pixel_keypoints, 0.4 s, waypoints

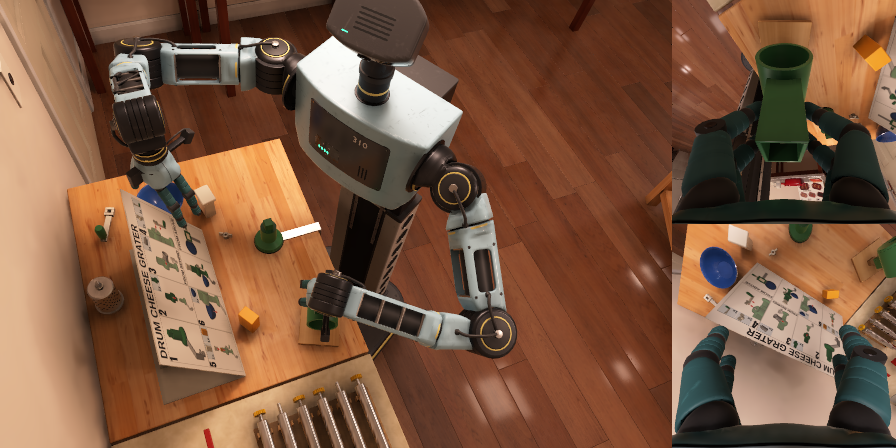R -331 -53 1054, -8 51 85, 78 57 -27, 112, tips 19 -66 131, 19 66 131, -19 66 131, -19 -66 131. L -24 154 1191, -6 13 99, -100 -8 -5, 33, tips 19 24 130, 19 -26 131, -19 -25 131, -19 24 131. Base. Camera 1301, 8 -52 -85

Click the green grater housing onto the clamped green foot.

R317401500306430500353486500 L459501526447512521463509523t500479492i500533485m500533485r500468486 B500500500
